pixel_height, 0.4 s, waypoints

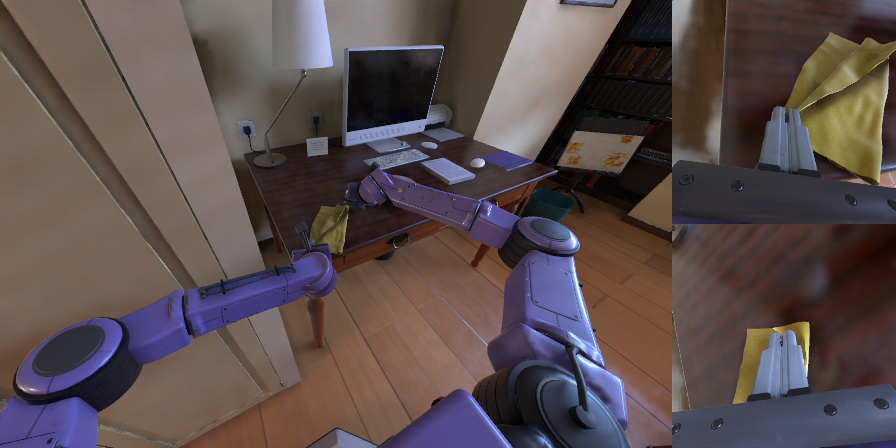R 42 441 644, -33 67 67, 92 37 9, 1. L -80 483 467, -18 48 86, 98 0 20, 2. Camera 503, 0 65 76, 100 0 0

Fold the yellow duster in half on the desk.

R345190107510482473499 L308245019500500500498
